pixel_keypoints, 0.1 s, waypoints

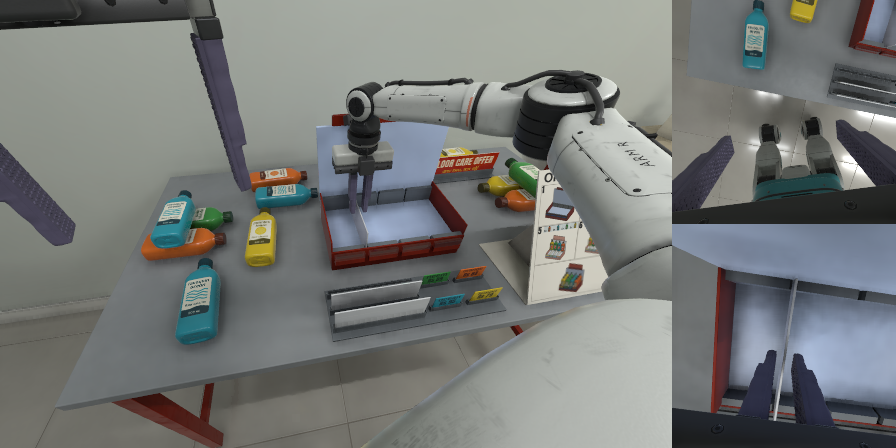R 58 -45 681, 0 73 68, 99 -12 13, 20. L -151 -23 224, 0 73 68, 87 -34 37, 128. Base. Head -30 43. Camera 548, 0 -73 -68

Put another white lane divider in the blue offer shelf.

R527399439516467444531463450 L221192499 E496499
